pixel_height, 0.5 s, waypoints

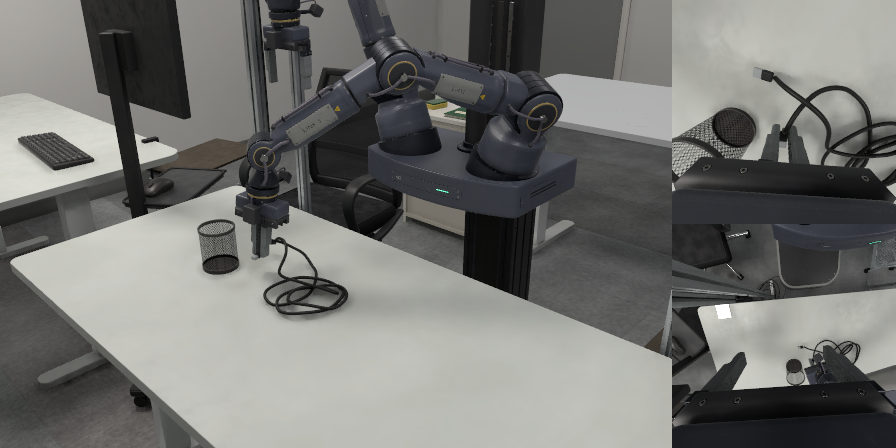R -119 311 1502, 0 100 0, 68 0 -73, 110. L -189 628 1280, -11 99 0, 83 9 -55, 11. Camera 679, -2 41 91, 100 4 0

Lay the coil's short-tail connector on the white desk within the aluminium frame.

R288079368500500500500 L258234055500541501489
